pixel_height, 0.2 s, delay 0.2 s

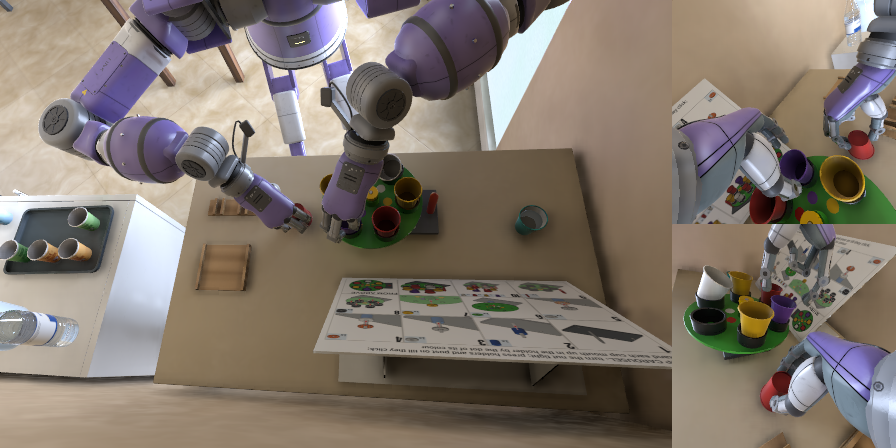R -171 675 300, 19 97 17, 67 0 -74, 33, tips 15 21 124, 23 70 125, 6 70 125, -10 40 64. L -57 580 252, 0 100 3, 47 -2 88, 60, tips 15 -9 124, 24 -84 125, 7 -84 125, -10 -40 66. Camera 721, -12 92 37, 99 13 0

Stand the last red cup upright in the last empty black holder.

R295212046500500500496t500502500i500500500m500498500r500500499 L352208162514482508505t500503500i499498500m500497500r500500500
